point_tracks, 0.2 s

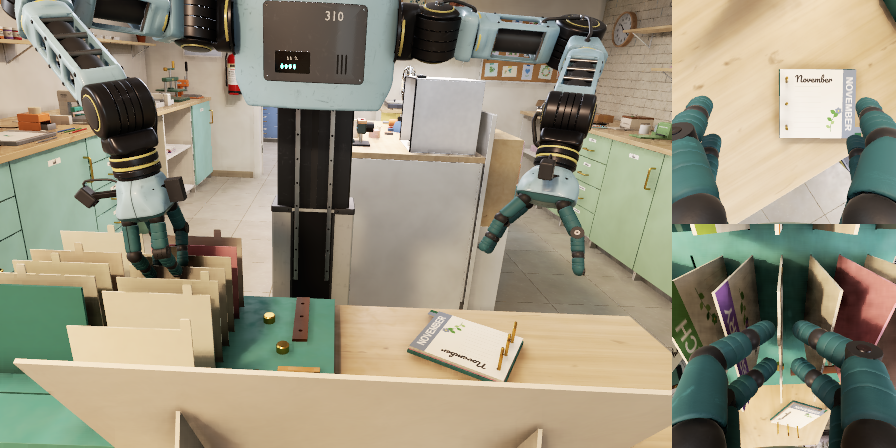R -243 57 657, 13 92 37, 0 -38 93, 13, tips 19 -15 131, 19 15 131, -19 14 131, -19 -14 131. L 294 46 691, -27 96 -4, -84 -21 50, 112, tips 18 66 131, 19 -66 131, -19 -66 131, -19 66 131. Base. Camera 441, 4 -94 -33
0: (141.1, 183.2, 0.612)
1: (161.1, 268.4, 0.642)
2: (169.0, 257.8, 0.672)
3: (0.019, -0.015, 0.131)
4: (0.019, 0.015, 0.131)
5: (-0.019, 0.014, 0.131)
6: (-0.019, -0.014, 0.131)
10: (550.2, 177.0, 0.696)
11: (486.4, 243.2, 0.724)
12: (578.7, 264.8, 0.658)
13: (0.018, 0.066, 0.131)
14: (0.019, -0.066, 0.131)
15: (-0.019, -0.066, 0.131)
16: (-0.019, 0.066, 0.131)
base: (0.000, 0.000, 0.000)

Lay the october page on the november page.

0: (141.4, 184.3, 0.613)
1: (161.3, 269.4, 0.642)
2: (169.2, 258.8, 0.673)
3: (0.019, -0.014, 0.131)
4: (0.019, 0.015, 0.130)
5: (-0.019, 0.015, 0.130)
10: (550.3, 177.0, 0.696)
11: (486.5, 243.1, 0.724)
12: (578.8, 264.8, 0.658)
13: (0.018, 0.066, 0.132)
